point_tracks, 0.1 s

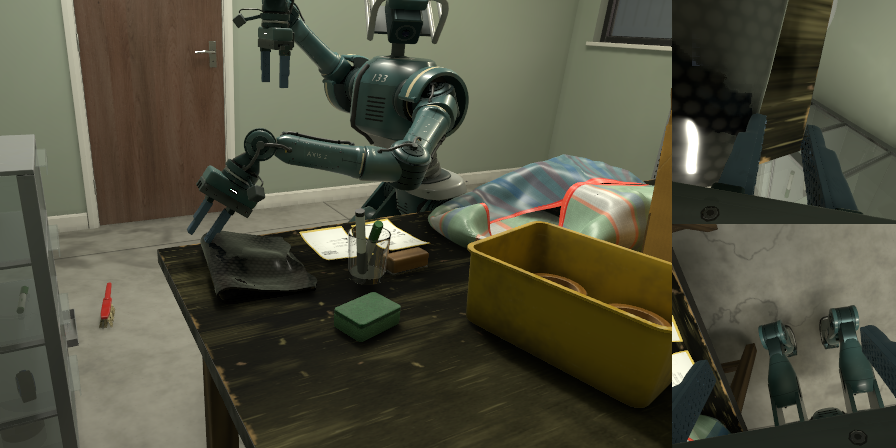R -151 -354 1287, -5 93 36, -47 -34 82, 110. L -265 16 1031, -57 82 8, -73 -46 -50, 28. Camera 450, 5 -93 -36
0: (273.9, 26.9, 1.244)
1: (283.6, 82.1, 1.234)
2: (264.1, 76.1, 1.340)
10: (234.1, 180.8, 1.022)
11: (189.7, 225.5, 1.019)
12: (210.8, 236.6, 1.043)

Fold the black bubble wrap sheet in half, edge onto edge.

0: (273.8, 27.0, 1.244)
1: (283.5, 82.2, 1.234)
2: (264.0, 76.2, 1.340)
10: (235.2, 192.2, 1.033)
11: (191.1, 236.1, 1.032)
12: (211.9, 246.9, 1.056)
